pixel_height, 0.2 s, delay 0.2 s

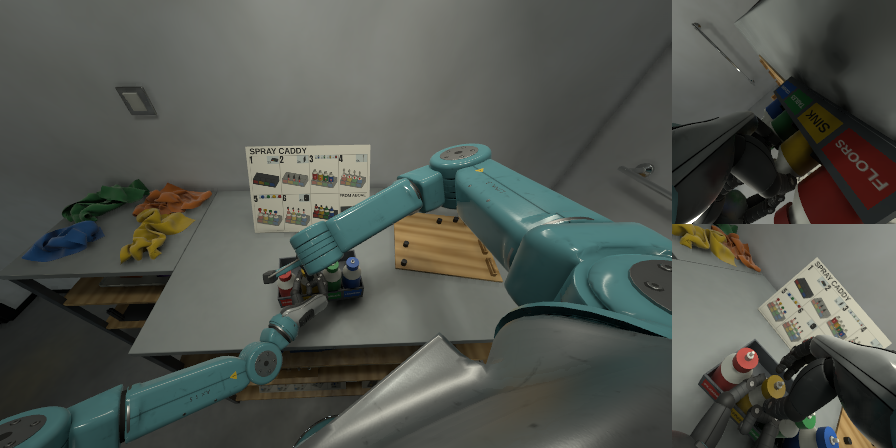R -70 479 330, 1 100 0, -25 0 97, 41, tips 16 18 125, 24 74 125, 6 75 126. L -69 517 330, -14 7 99, -99 1 -15, 16, tips 7 -25 123, 14 -69 125, 7 -45 63. Base. Head -32 45. Camera 616, 0 70 71, 100 0 0

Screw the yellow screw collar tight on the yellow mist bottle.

R307266136499401500502t500500500i500502500m500502499 L309278087497500501485t509485497i503517496m500500500 B500500500 E499499
